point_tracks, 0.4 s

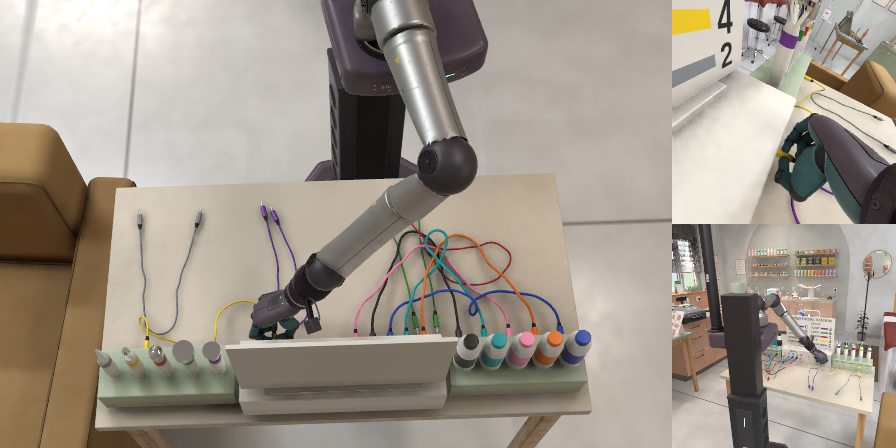R -128 241 1836, 2 67 74, -100 4 -1, 0, tips 16 35 106, 19 55 108, 6 45 63, -10 43 56, -22 42 51. Base. Camera 2581, -1 -44 -90
0: (268.4, 305.3, 1.746)
1: (277.6, 340.3, 1.836)
2: (267.9, 340.6, 1.835)
3: (0.016, 0.035, 0.106)
4: (0.019, 0.055, 0.108)
5: (0.006, 0.045, 0.063)
6: (-0.010, 0.043, 0.056)
7: (-0.022, 0.042, 0.051)
base: (0.000, 0.000, 0.000)

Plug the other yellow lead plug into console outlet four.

0: (269.1, 310.8, 1.740)
1: (278.3, 345.8, 1.829)
2: (268.6, 346.1, 1.829)
3: (0.020, 0.055, 0.094)
4: (0.024, 0.035, 0.093)
7: (-0.021, 0.041, 0.052)
